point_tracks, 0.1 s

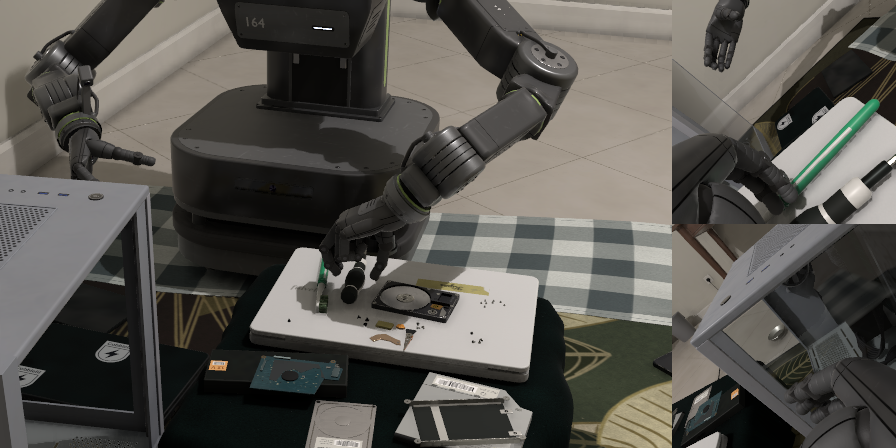R -284 -58 1405, 89 40 -20, -42 61 -67, 81, tips 13 -10 103, 18 89 104, 3 89 105, -11 90 102, -24 88 86. L 27 59 1358, -11 89 44, 98 18 -12, 37, tips 13 -15 105, 20 -64 105, 5 -64 105, -8 -34 56, -18 -33 50. Camera 891, 2 -90 -43
0: (53.8, 146.4, 1.429)
1: (147.6, 159.6, 1.439)
2: (106.5, 202.3, 1.371)
3: (0.013, -0.010, 0.103)
4: (0.018, 0.089, 0.104)
5: (0.003, 0.089, 0.105)
6: (-0.011, 0.090, 0.102)
7: (-0.024, 0.088, 0.086)
10: (366.2, 185.2, 1.305)
11: (376.5, 271.6, 1.355)
12: (334.4, 263.8, 1.362)
13: (0.013, -0.015, 0.105)
14: (0.020, -0.064, 0.105)
15: (0.005, -0.064, 0.105)
16: (-0.008, -0.034, 0.056)
17: (-0.018, -0.033, 0.050)

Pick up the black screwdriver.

0: (53.7, 146.3, 1.429)
1: (147.5, 159.4, 1.439)
2: (106.4, 202.2, 1.371)
10: (365.3, 194.5, 1.312)
11: (375.6, 280.2, 1.361)
12: (333.5, 272.5, 1.367)
